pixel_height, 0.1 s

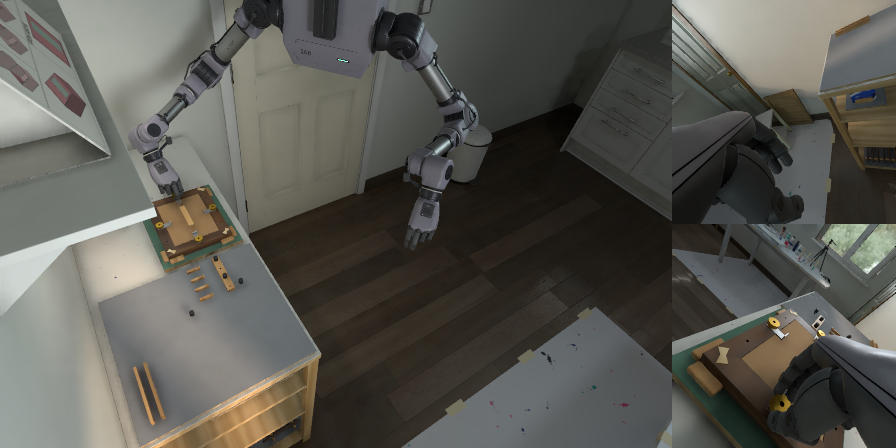R -497 1080 1105, 2 100 -1, 70 -2 -71, 17, tips 15 31 125, 22 63 125, 5 63 126, -11 40 61, -27 38 56. L 301 940 823, -1 100 0, 31 0 95, 34, tips 15 -23 124, 23 -71 125, 5 -71 125, -11 -40 66, -27 -38 60. Base. Camera 1142, 6 73 68, 100 -8 0

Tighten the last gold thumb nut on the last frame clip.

R175192061499553500485t502513496i500496499m500494498r500500497l500500498 L410238202500500500501t500500500i500500500m500500499r500500500l500500499
